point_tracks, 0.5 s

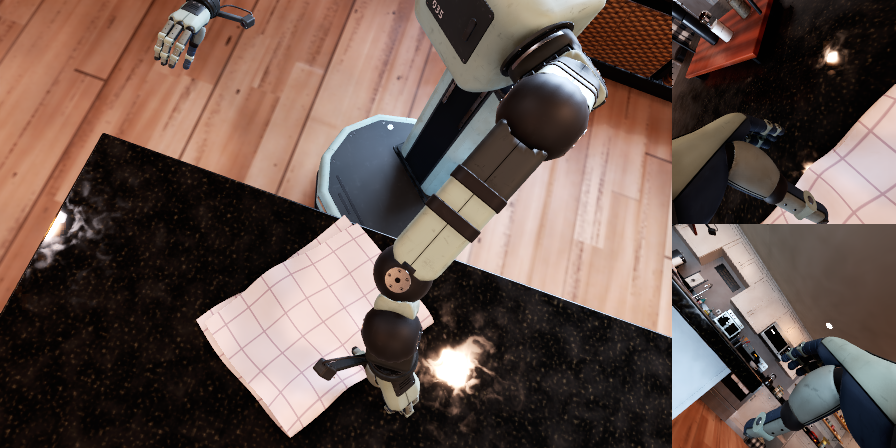R -297 -305 949, -41 88 26, -7 25 -97, 74, tips 13 -4 104, 18 83 105, 3 83 105, -10 83 102. L 58 235 757, -28 12 95, -54 -84 -5, 81, tips 12 11 103, 18 -89 104, 3 -92 104, -10 -90 102. Camera 1765, 13 -31 -94
0: (199.2, -1.2, 0.918)
1: (186.6, 63.1, 0.994)
2: (168.2, 60.2, 0.903)
3: (0.013, -0.004, 0.104)
4: (0.018, 0.083, 0.105)
5: (0.003, 0.083, 0.105)
6: (-0.010, 0.083, 0.102)
10: (406.7, 395.6, 0.643)
11: (355.9, 351.4, 0.755)
12: (391.5, 406.4, 0.760)
13: (0.012, 0.011, 0.103)
14: (0.018, -0.089, 0.104)
15: (0.003, -0.092, 0.104)
16: (-0.010, -0.090, 0.102)

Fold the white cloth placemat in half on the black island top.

0: (198.9, -1.2, 0.918)
1: (186.4, 63.1, 0.994)
2: (168.0, 60.3, 0.903)
4: (0.018, 0.082, 0.105)
6: (-0.011, 0.084, 0.102)
10: (389.6, 368.7, 0.631)
11: (355.0, 340.4, 0.755)
12: (385.3, 404.2, 0.732)
13: (0.013, 0.011, 0.103)
14: (0.018, -0.090, 0.104)
15: (0.003, -0.090, 0.105)
16: (-0.010, -0.091, 0.102)
